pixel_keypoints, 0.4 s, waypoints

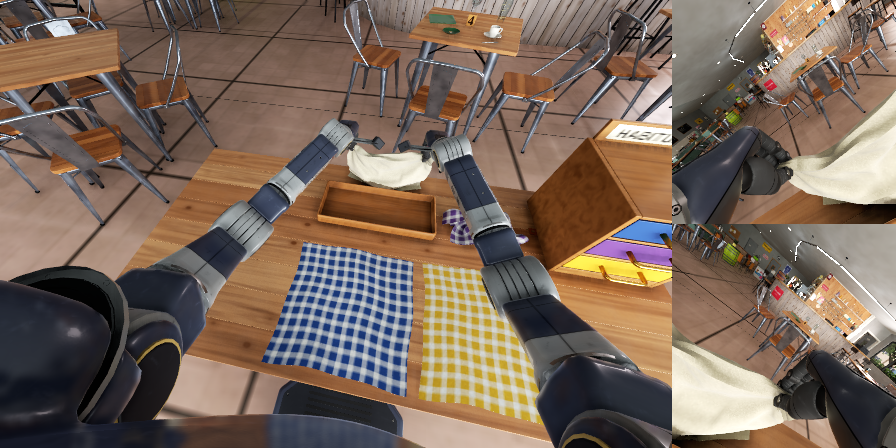R 280 -211 786, 7 27 96, 19 -95 26, 0, tips 15 41 125, 22 52 126, 4 49 126, -13 46 122, -28 49 110. L 50 -250 815, 7 28 96, -19 95 -26, 0, tips 18 -48 123, 23 -60 128, 5 -47 124, -12 -47 122, -27 -49 110. Base. Head 12 54. Camera 661, 0 -58 -82

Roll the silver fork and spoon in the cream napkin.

R596380515585419510586408514t504537481i496478490m501490495r500501500l500500500 L512364512513403510514395510t499490496i497518494m500500500r500500500l500500500 B500500500 E499500
